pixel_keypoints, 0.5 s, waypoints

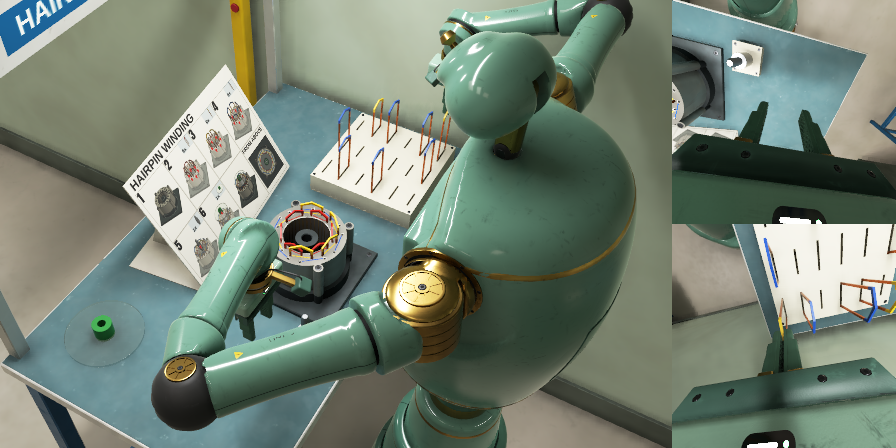R 258 -263 1773, -1 66 75, -87 -37 31, 2. L -135 169 1341, -1 67 74, -49 65 -59, 44. Base. Camera 1334, 2 -67 -74

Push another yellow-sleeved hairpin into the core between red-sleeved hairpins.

R618202445615274448608271447 L418581500411665500431625500 B500500500
